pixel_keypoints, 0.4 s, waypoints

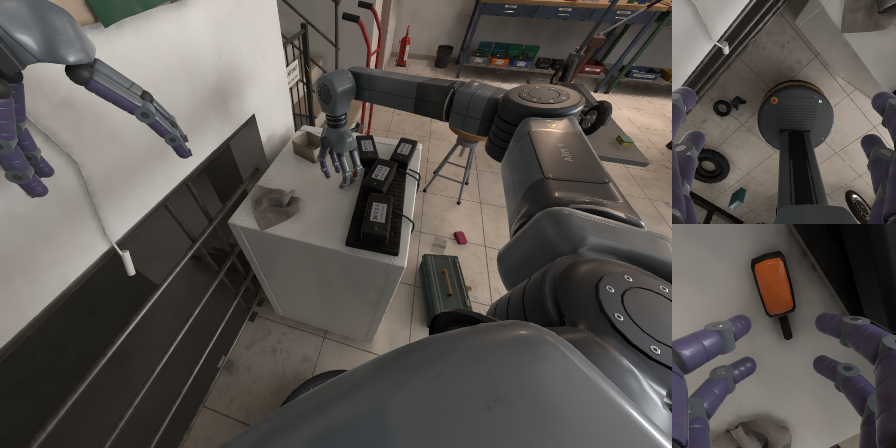R 13 -159 805, 6 68 73, 63 54 -56, 56, tips 22 -38 176, 22 37 176, -22 38 176, -22 -38 176. L -316 -95 344, 0 64 77, 88 -37 30, 151, tips 22 88 176, 22 -88 176, -22 -88 176, -22 88 176. Head -28 50. Camera 1421, 0 -64 -77

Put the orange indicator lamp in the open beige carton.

R504373522498417518516430514t500500500i500500500m500500500r500500500 L198253501
